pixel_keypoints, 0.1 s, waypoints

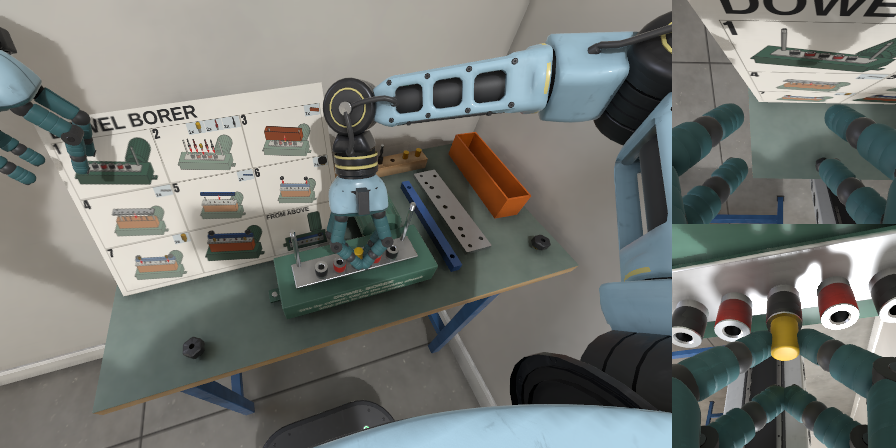R 38 52 454, 7 92 39, 99 -10 6, 9, tips 18 -12 129, 19 13 130, -19 5 128, -19 -5 128. L -362 -83 370, 0 62 79, 96 -23 18, 45, tips 19 30 131, 19 -30 131, -19 -30 131, -19 30 131. Base. Head -17 52. Camera 1295, 0 -62 -79

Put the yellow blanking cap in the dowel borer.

R519433500517545496529543495t500525485i500462474m500472479r500528479 L134255500247395499195409501t500500499i500500500m500500500r500501500 B500500501 E501500
